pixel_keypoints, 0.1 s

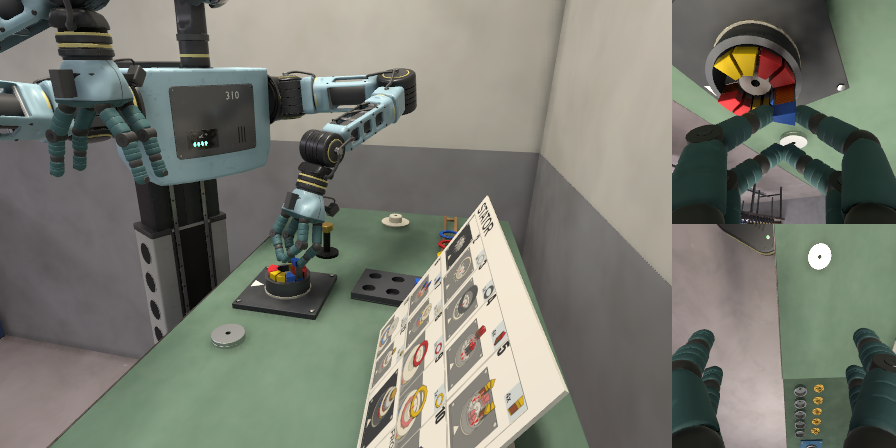R -302 -75 572, 0 94 35, 96 10 -25, 112, tips 19 -66 131, 19 66 131, -19 66 131, -19 -66 131. L -89 66 840, -29 96 5, 71 25 -66, 13, tips 19 14 130, 19 -15 131, -19 -6 127, -19 5 127. Base. Camera 451, 0 -94 -35

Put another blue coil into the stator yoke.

Rt500500500i500500500m500500500r500500500 L471476509457565514450560504t500486494i500524488m500513493r500487492 B500500500
